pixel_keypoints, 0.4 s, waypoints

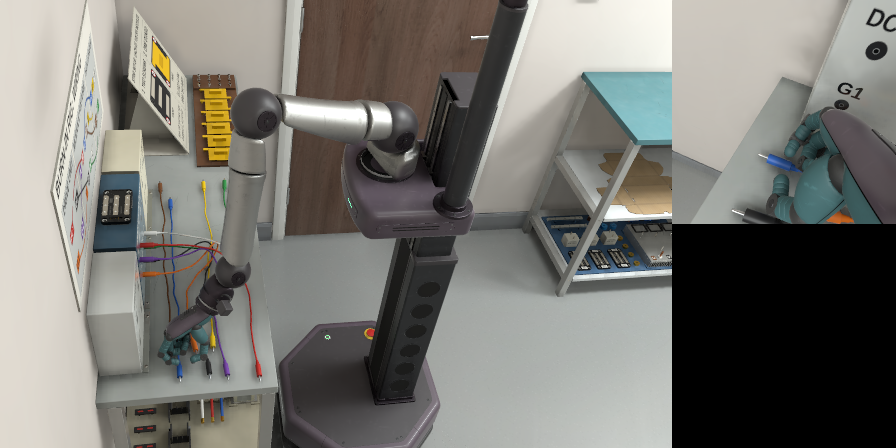R -329 308 1490, -1 95 32, -97 7 -22, 10, tips 17 29 106, 17 66 108, 7 43 74, -10 40 66, -21 39 60. Base. Camera 1295, 11 -72 -68

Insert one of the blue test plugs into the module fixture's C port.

R341642505351715504340716505t500502500i500497500m500500501r500500499l500501500
